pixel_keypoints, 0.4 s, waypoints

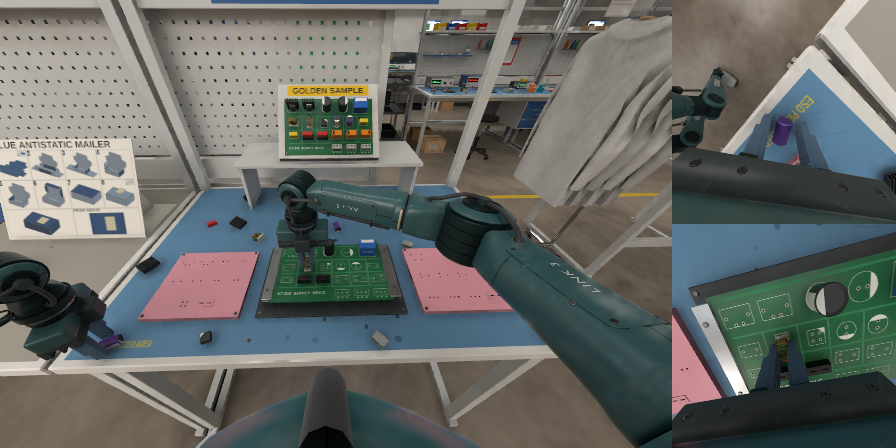R -73 94 567, 0 77 64, 100 -2 2, 11. L -467 237 448, 0 78 63, -49 -55 68, 34. Base. Camera 480, 0 -78 -63

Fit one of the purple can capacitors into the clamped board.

R466500501466554500474554500 L223632506 B500500500
